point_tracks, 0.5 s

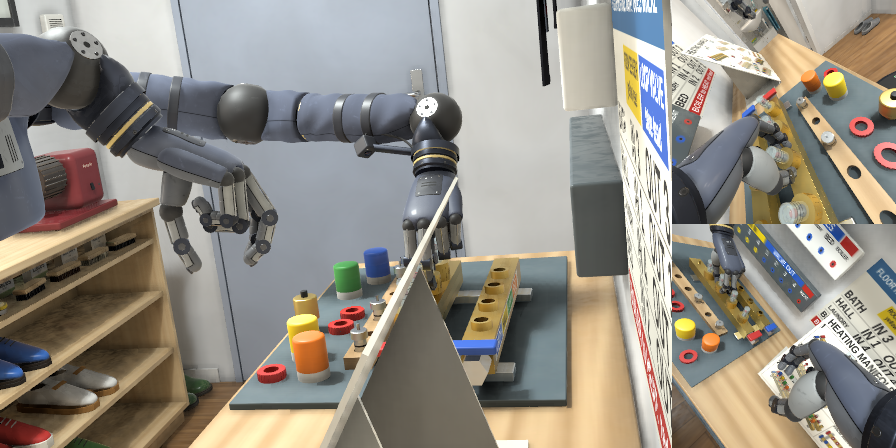R -111 29 816, 14 97 22, 99 -15 5, 40, tips 15 19 124, 24 74 125, 7 74 125, -10 40 66, -22 39 59. L 122 69 1119, 13 97 21, 27 -24 93, 26, tips 15 -27 124, 24 -68 125, 6 -68 125, -10 -43 56, -22 -42 51. Base. Camera 399, -14 -97 -21
0: (199.3, 130.9, 0.790)
1: (189.9, 258.2, 0.815)
2: (251.7, 248.5, 0.818)
3: (0.015, 0.019, 0.124)
4: (0.024, 0.074, 0.125)
5: (0.007, 0.074, 0.125)
6: (-0.010, 0.040, 0.066)
7: (-0.022, 0.039, 0.059)
10: (416.3, 186.7, 1.093)
11: (429.5, 269.7, 1.140)
12: (423.4, 280.1, 1.097)
13: (0.015, -0.027, 0.124)
14: (0.024, -0.068, 0.125)
15: (0.006, -0.068, 0.125)
16: (-0.010, -0.043, 0.056)
17: (-0.022, -0.042, 0.051)
base: (0.000, 0.000, 0.000)

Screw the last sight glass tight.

0: (199.9, 130.9, 0.790)
1: (190.4, 258.2, 0.815)
2: (252.2, 248.5, 0.818)
4: (0.024, 0.075, 0.125)
5: (0.007, 0.074, 0.124)
6: (-0.010, 0.041, 0.066)
7: (-0.021, 0.039, 0.059)
10: (417.2, 186.4, 1.094)
11: (417.3, 270.9, 1.143)
12: (438.3, 278.4, 1.095)
13: (0.016, -0.024, 0.124)
14: (0.024, -0.071, 0.125)
15: (0.006, -0.071, 0.125)
16: (-0.011, -0.043, 0.056)
17: (-0.021, -0.042, 0.051)
